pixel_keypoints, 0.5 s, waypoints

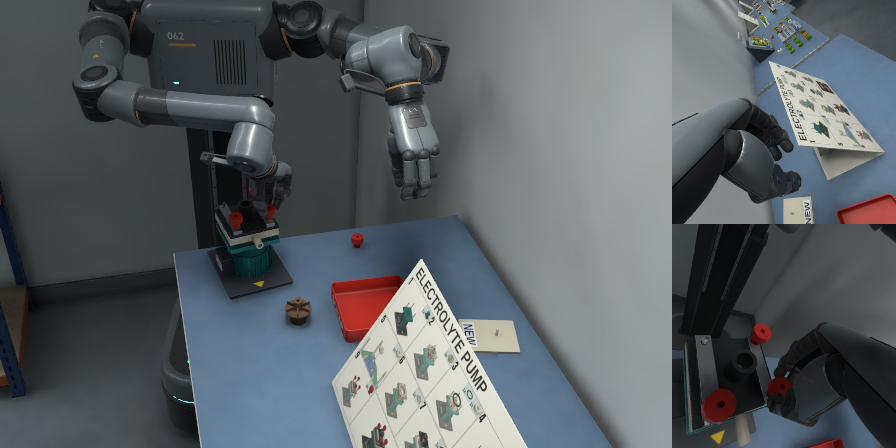R -137 -36 1575, -2 81 59, 35 -55 76, 19, tips 18 29 123, 25 64 124, 6 64 124, -14 43 56. L 116 -65 1308, -2 81 58, -34 -55 76, 24, tips 17 -26 124, 25 -67 124, 6 -67 124, -13 -41 66. Base. Camera 1066, 2 -82 -58

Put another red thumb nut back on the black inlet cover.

R430398501430479505435470498t500513496i499493498m500494497r500500500 L572346500t500500500i500500500r500500499 B500500500
